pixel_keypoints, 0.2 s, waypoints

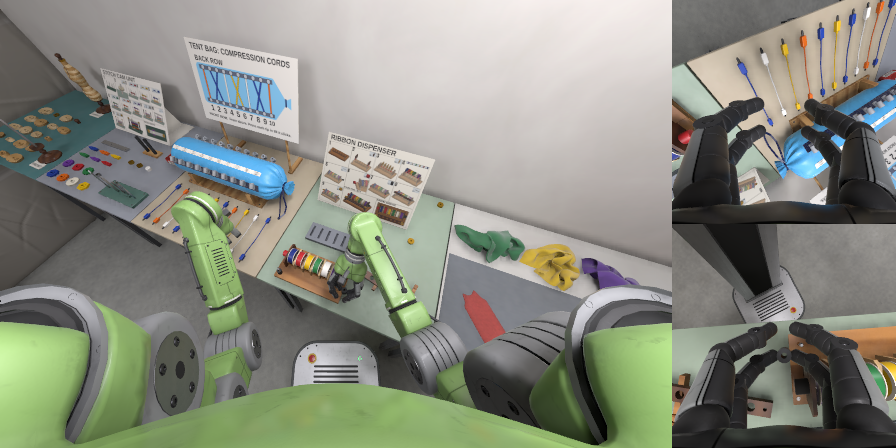R 21 219 710, -21 83 51, -90 -37 24, 12, tips 18 -14 147, 18 14 146, -18 14 146, -18 -15 147. L -365 12 731, -25 14 96, -67 -74 -7, 44, tips 18 30 147, 18 -30 147, -18 -30 147, -18 30 147. Base. Head 0 57. Camera 821, 0 -54 -84

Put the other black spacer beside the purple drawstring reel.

R506560505506605503494600502t500500500i500500500m500494498r500506498 L378496500t500499500i500500500m500500500r500500500 B500500500 E499500
